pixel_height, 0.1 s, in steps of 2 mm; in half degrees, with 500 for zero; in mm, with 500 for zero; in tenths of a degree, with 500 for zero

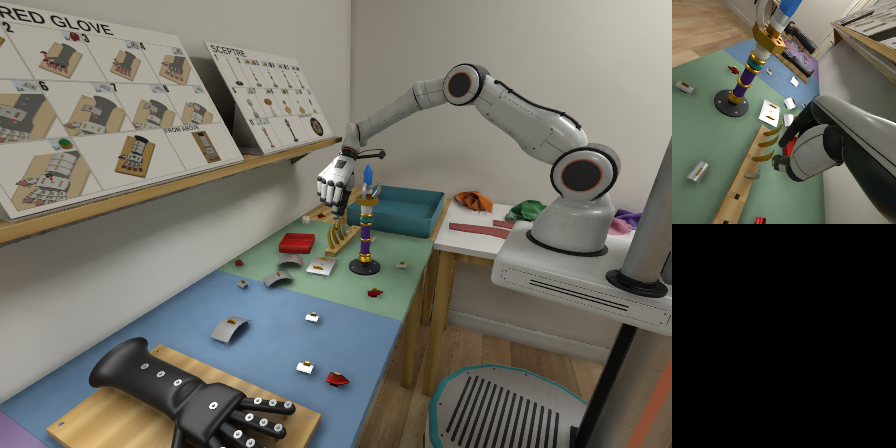R 9 379 1053, -8 100 -3, -46 -6 -89, 6, tips 21 47 176, 22 87 178, 9 61 105, -14 57 94, -31 55 84. Base. Camera 1281, 0 37 93, 100 0 0

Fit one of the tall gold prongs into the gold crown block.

R338211451500500500501t500500500i500500500m500500500r500500499l500500500 B500500500
